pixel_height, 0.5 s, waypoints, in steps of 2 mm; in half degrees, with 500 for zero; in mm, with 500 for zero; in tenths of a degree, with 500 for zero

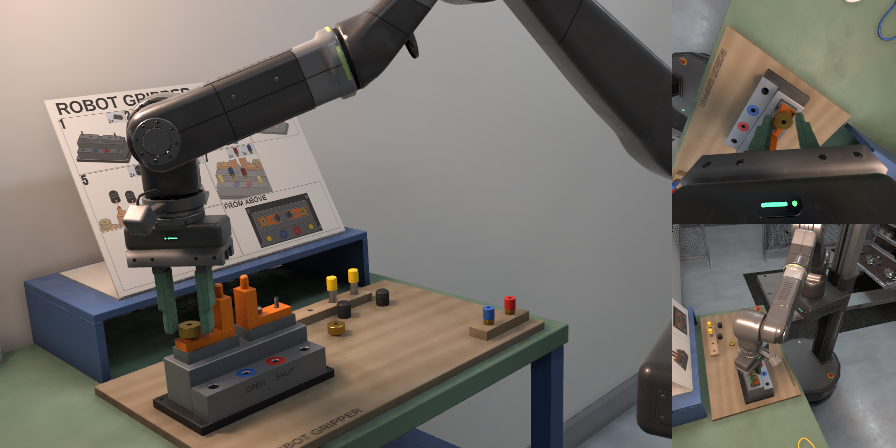R -191 326 870, 0 100 0, -99 0 14, 32. Base. Camera 1308, -2 25 97, 100 6 0

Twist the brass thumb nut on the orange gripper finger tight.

R188320491499375501500 B500500500
